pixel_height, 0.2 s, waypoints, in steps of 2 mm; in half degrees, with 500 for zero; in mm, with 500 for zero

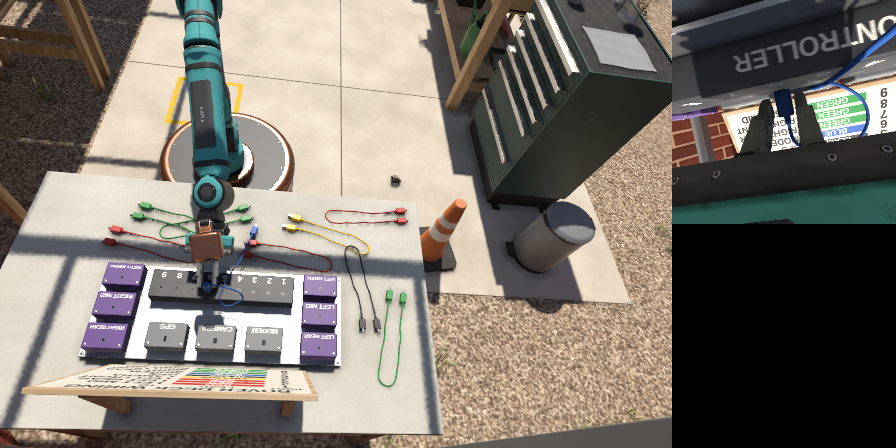R -185 980 401, 0 50 -87, 100 0 0, 24. Camera 1889, 12 85 52, 99 -14 0

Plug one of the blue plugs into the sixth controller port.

R206282456500500500507
